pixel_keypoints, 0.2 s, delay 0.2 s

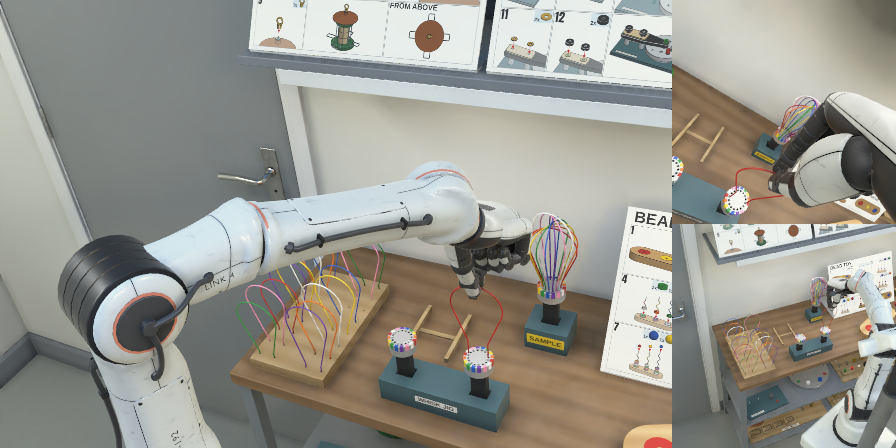R 216 91 1250, 14 78 61, 53 -58 62, 0, tips 21 58 177, 23 77 179, 9 62 101, -14 58 89, -30 56 80. Base. Camera 1098, -14 -81 -57

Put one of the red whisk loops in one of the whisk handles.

R635498502t501504499i501495499m500500500r500500500l500500500 B500500500
